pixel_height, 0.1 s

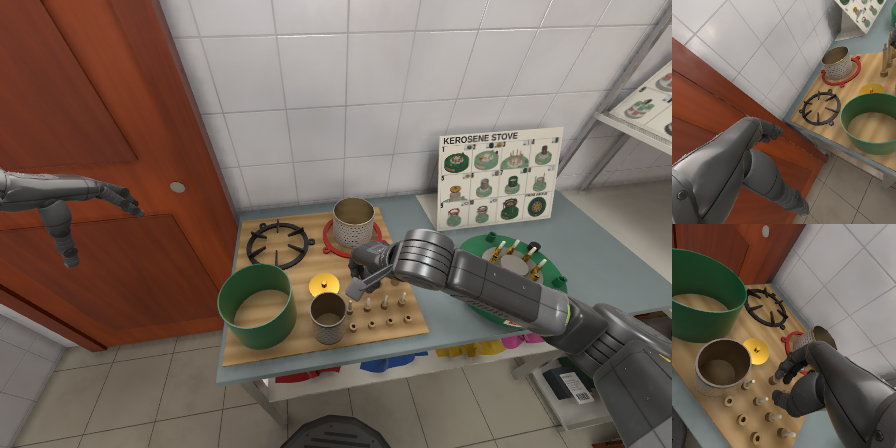R 63 490 308, 1 100 0, -48 0 88, 15, tips 15 32 124, 24 62 125, 6 62 126, -10 40 66, -21 39 59. L -384 320 295, 0 100 1, -34 0 -94, 96, tips 15 12 123, 21 -106 124, 4 -106 125, -13 -107 122, -28 -104 102. Base. Head 5 45. Camera 632, 0 71 70, 100 0 0

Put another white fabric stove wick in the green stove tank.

R352291108499496501501t500501500i500500500m500500500r500500500l500500500 L106232313t500500500i500500500 B500500500
